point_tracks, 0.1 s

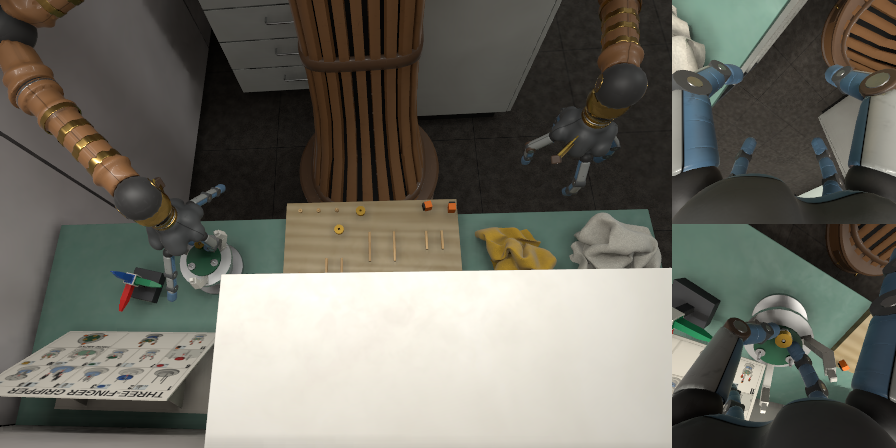R -336 47 1075, 11 34 94, 94 28 -21, 24, tips 0 -22 179, 146 0 158, 0 21 179, -141 0 162. L 559 -162 1080, 10 33 94, -99 2 10, 150, tips 0 85 179, 85 0 179, 0 -84 179, -84 0 179. Base. Camera 1125, -10 -33 -94
0: (176.4, 226.3, 0.963)
1: (190.5, 239.8, 1.079)
2: (206.1, 244.9, 1.070)
3: (0.000, -0.022, 0.179)
4: (0.146, 0.000, 0.158)
5: (0.000, 0.021, 0.179)
6: (-0.141, 0.000, 0.162)
10: (582.4, 131.5, 0.968)
11: (525.9, 158.4, 1.089)
12: (598.0, 156.2, 1.071)
13: (0.000, 0.085, 0.179)
14: (0.085, 0.000, 0.179)
15: (0.000, -0.084, 0.179)
16: (-0.084, 0.000, 0.179)
base: (0.000, 0.000, 0.000)

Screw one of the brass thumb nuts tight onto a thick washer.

0: (176.3, 226.3, 0.963)
1: (192.9, 240.8, 1.078)
2: (203.0, 244.0, 1.072)
3: (0.000, -0.018, 0.177)
4: (0.145, 0.000, 0.159)
5: (0.000, 0.015, 0.176)
6: (-0.145, 0.000, 0.158)
10: (582.4, 131.5, 0.967)
11: (525.8, 158.4, 1.089)
12: (598.2, 156.2, 1.071)
14: (0.084, 0.000, 0.179)
15: (0.000, -0.085, 0.179)
16: (-0.085, 0.000, 0.179)
